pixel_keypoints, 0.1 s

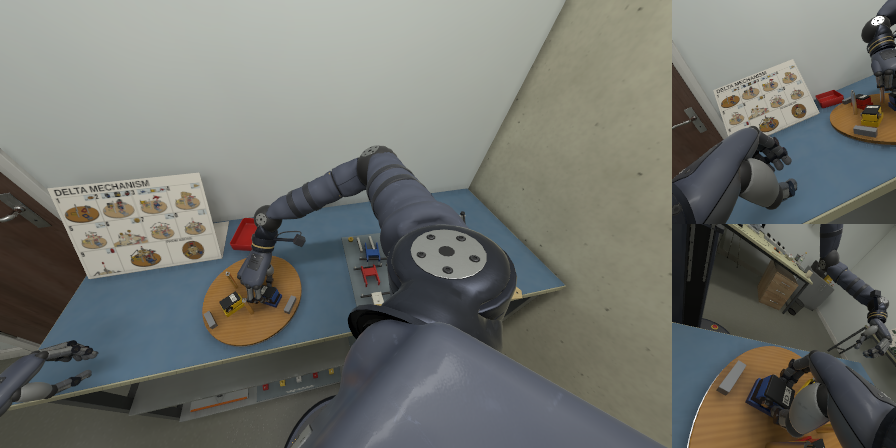R -206 198 655, -1 73 68, -36 63 -69, 26, tips 14 27 124, 23 68 125, 7 68 125, -10 43 56, -22 42 51. L -545 307 486, 27 34 90, 19 90 -40, 20, tips 15 -30 124, 21 -64 126, 4 -64 125, -12 -65 122, -27 -67 110. Base. Head -55 46. Camera 663, 0 -70 -72

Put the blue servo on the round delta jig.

R419562493432592487426606503t503519494i499490498m499489496r500500500l500500500 L160732501248722503252695498t500500500i500500500m500500500r500499500l500499500
